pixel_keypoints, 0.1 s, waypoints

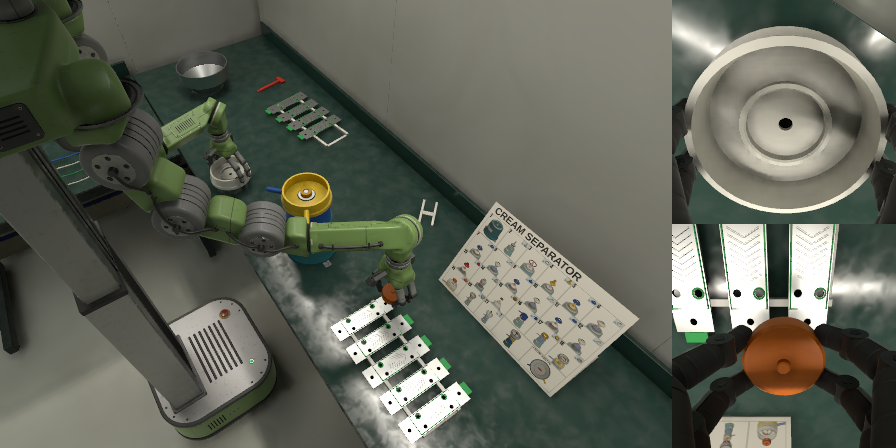R 153 184 1157, 2 64 77, -56 -63 54, 43, tips 19 -29 146, 18 29 146, -18 29 146, -18 -29 146. L -387 -196 1576, 2 64 77, -86 -38 34, 126, tips 19 74 146, 18 -70 147, -18 -70 147, -18 72 146. Base. Camera 1919, -2 -64 -77

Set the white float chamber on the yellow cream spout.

R559564500562610504550592497t499511497i502482495m502482495r502517495 L396369484388400484417419486t500488503i500523505m500523504r500473506 B500500500
